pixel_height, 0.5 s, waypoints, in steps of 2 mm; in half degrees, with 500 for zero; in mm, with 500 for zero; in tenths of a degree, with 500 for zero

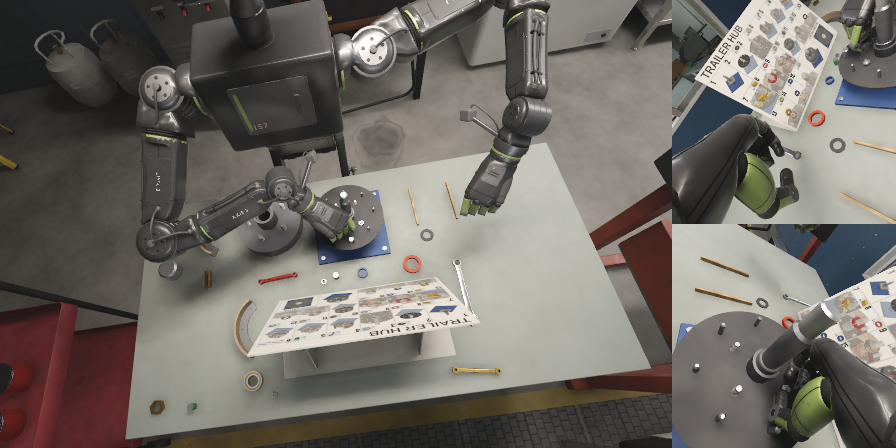R -89 838 356, 2 100 3, 90 -1 -44, 5, tips 20 33 106, 18 63 107, 7 43 71, -10 40 63, -21 40 57. L 230 746 362, 1 100 0, 54 0 84, 8, tips 18 -30 106, 18 -63 108, 7 -43 74, -10 -40 66, -22 -39 60. Base. Camera 1761, -10 91 40, 99 11 0

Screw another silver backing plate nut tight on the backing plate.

R336227461499468499495t498501500i500496500m500500503r500500503l500499503 L470203507500500500499t500501500i500501500m500500500r500500500l501500500 B500500500
